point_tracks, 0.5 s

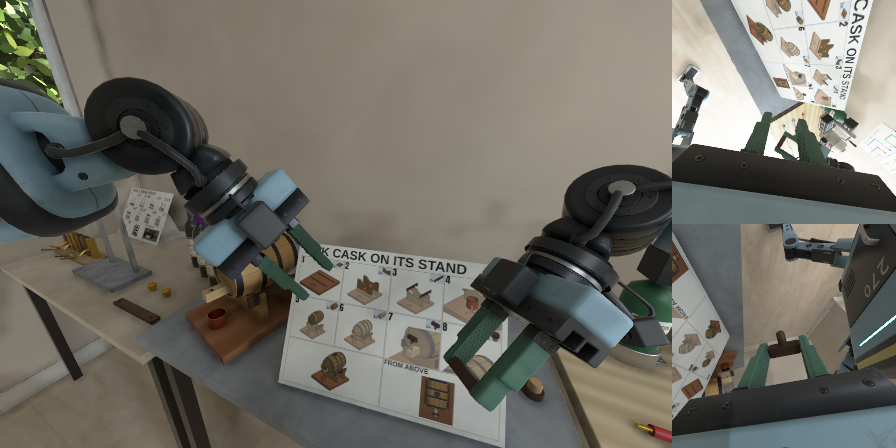R 137 151 244, -62 78 5, 3 9 -100, 41. L -31 63 295, 59 69 42, 64 -72 29, 34. Base. Camera 494, 0 -94 -34
0: (549.0, 281.3, 0.238)
1: (454.2, 353.1, 0.274)
2: (490.3, 396.1, 0.214)
10: (235.0, 203.6, 0.245)
11: (324.0, 257.4, 0.303)
12: (294.5, 291.9, 0.288)
base: (0.000, 0.000, 0.000)

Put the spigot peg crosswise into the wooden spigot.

0: (471.7, 239.4, 0.277)
1: (396.4, 310.4, 0.297)
2: (394.9, 310.6, 0.250)
10: (285.5, 202.1, 0.217)
11: (379.4, 268.1, 0.261)
12: (341.8, 301.8, 0.258)
